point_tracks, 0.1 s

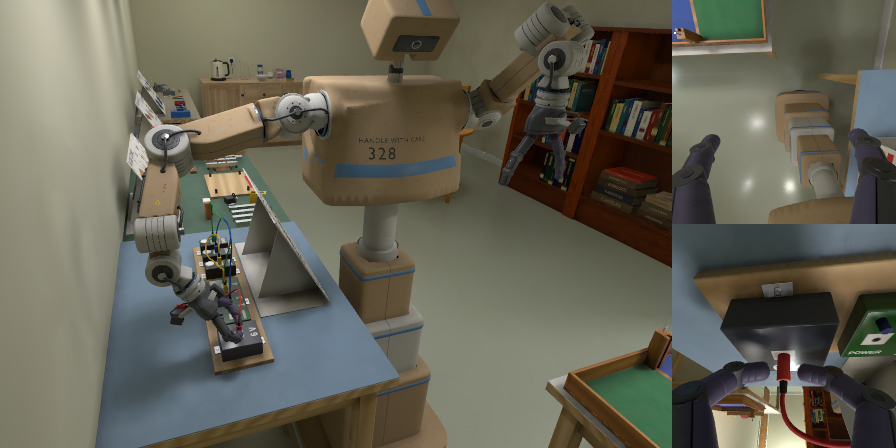R -214 242 990, 57 67 47, -22 -43 88, 24, tips 0 -21 130, 0 20 130. L 421 -102 932, -4 90 43, -93 12 -34, 126, tips 0 75 146, 0 -74 147. Base. Camera 705, 4 -90 -43
0: (203.5, 298.4, 0.934)
1: (241.3, 336.0, 0.971)
2: (240.6, 323.5, 1.010)
3: (0.000, -0.021, 0.130)
4: (0.000, 0.020, 0.130)
10: (545.9, 118.7, 0.880)
11: (504.7, 178.1, 0.907)
12: (557.9, 172.4, 0.957)
13: (0.000, 0.075, 0.146)
14: (0.000, -0.074, 0.147)
base: (0.000, 0.000, 0.000)

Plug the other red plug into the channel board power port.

0: (199.9, 298.4, 0.931)
1: (237.9, 336.1, 0.968)
2: (237.4, 323.6, 1.007)
3: (0.000, -0.021, 0.129)
10: (546.0, 118.7, 0.880)
11: (504.8, 178.0, 0.907)
12: (558.0, 172.4, 0.957)
